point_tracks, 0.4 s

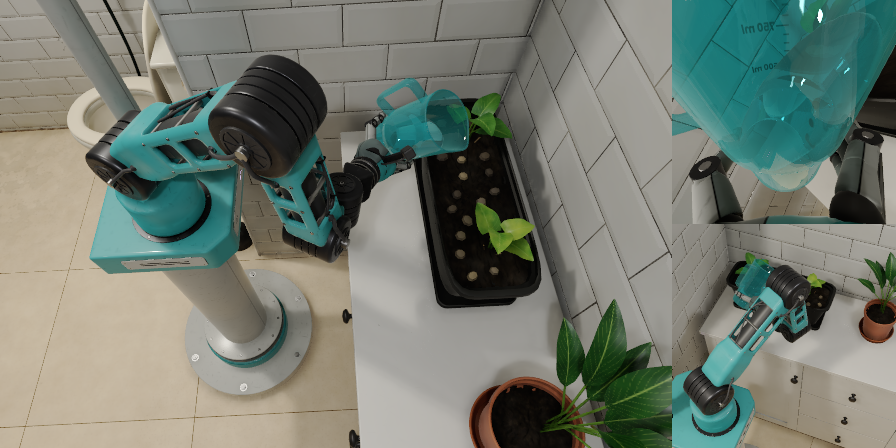R 111 -168 859, 47 -59 66, 53 79 32, 77, tips 0 -47 122, 19 46 124, 0 45 123, -19 44 123. Camera 861, -3 -49 -87
0: (365.9, 168.1, 0.779)
1: (379.3, 116.0, 0.843)
2: (403.5, 158.0, 0.874)
3: (0.000, -0.047, 0.122)
4: (0.019, 0.046, 0.124)
5: (0.000, 0.045, 0.123)
6: (-0.019, 0.044, 0.123)

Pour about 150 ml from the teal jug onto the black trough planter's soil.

0: (367.8, 166.1, 0.797)
1: (381.4, 115.7, 0.858)
2: (397.1, 151.3, 0.895)
3: (0.000, -0.016, 0.118)
4: (0.019, 0.029, 0.123)
5: (0.000, 0.026, 0.122)
6: (-0.019, 0.025, 0.122)
